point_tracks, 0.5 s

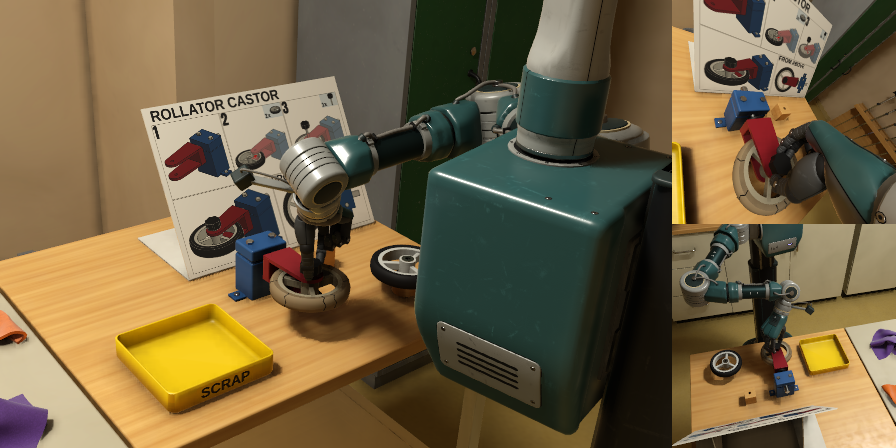R -37 62 1263, -5 90 44, 16 -43 89, 29, tips 15 25 124, 24 70 125, 6 69 125, -10 40 66, -21 39 60. Base. Camera 1538, 5 -90 -44
0: (313.8, 191.6, 1.211)
1: (307.5, 271.2, 1.241)
2: (313.5, 256.1, 1.285)
3: (0.015, 0.025, 0.124)
4: (0.024, 0.070, 0.125)
5: (0.006, 0.069, 0.125)
6: (-0.010, 0.040, 0.066)
7: (-0.021, 0.039, 0.060)
base: (0.000, 0.000, 0.000)

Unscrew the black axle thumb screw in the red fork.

0: (314.3, 192.0, 1.210)
1: (314.8, 268.2, 1.252)
2: (307.7, 260.0, 1.274)
3: (0.019, 0.063, 0.108)
4: (0.021, 0.046, 0.118)
5: (0.005, 0.048, 0.117)
6: (-0.010, 0.040, 0.061)
7: (-0.020, 0.040, 0.055)
base: (0.000, 0.000, -0.001)
